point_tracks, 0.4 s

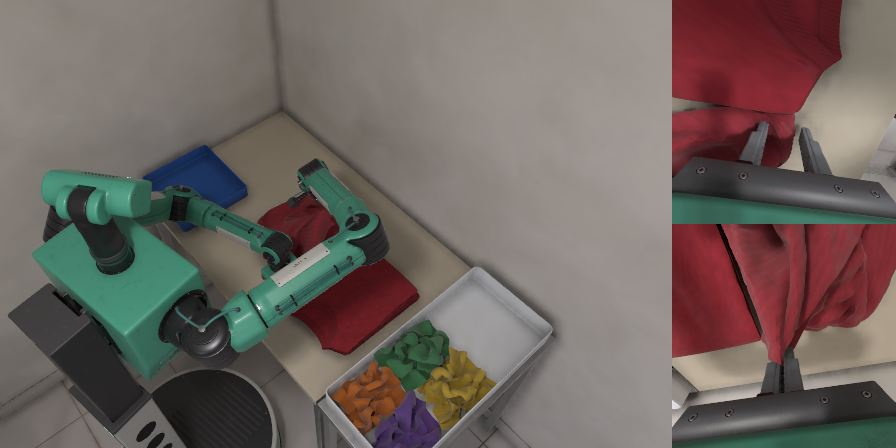R -21 -44 1748, 20 46 86, -64 -61 48, 3. L -169 196 1761, 0 62 79, -76 51 -40, 40. Base. Camera 1543, 0 -61 -79
0: (319.5, 189.4, 1.644)
1: (330.5, 211.1, 1.742)
2: (325.9, 206.8, 1.753)
10: (278.7, 263.5, 1.667)
11: (274.2, 289.9, 1.749)
12: (289.3, 279.4, 1.774)
base: (0.000, 0.000, 0.000)

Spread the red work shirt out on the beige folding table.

0: (319.5, 189.3, 1.644)
1: (330.2, 210.8, 1.743)
2: (326.2, 207.0, 1.753)
10: (278.9, 264.1, 1.669)
11: (274.2, 290.4, 1.751)
12: (289.4, 280.1, 1.775)
